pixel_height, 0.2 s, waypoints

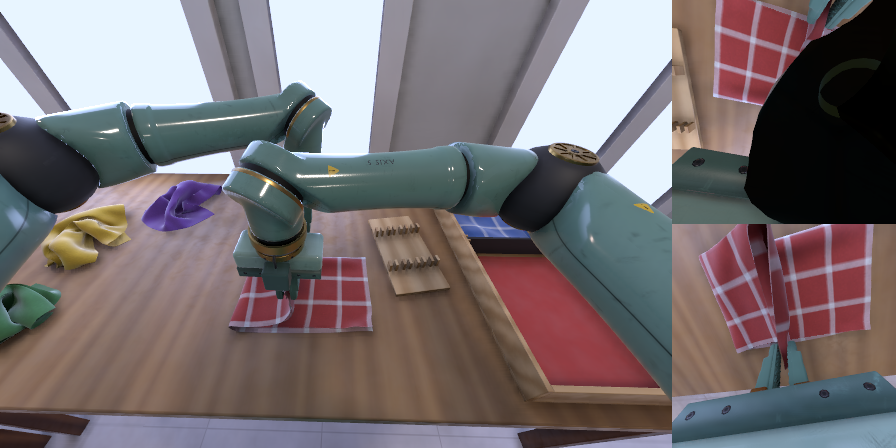R -82 336 207, -7 100 3, 100 7 0, 11. L -66 315 343, -7 100 -6, -100 -7 0, 2. Base. Head 0 42. Camera 431, 0 67 74, 100 0 0

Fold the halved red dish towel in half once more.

R286290095500500500495 L303225116500500500498 B500467499 E501500
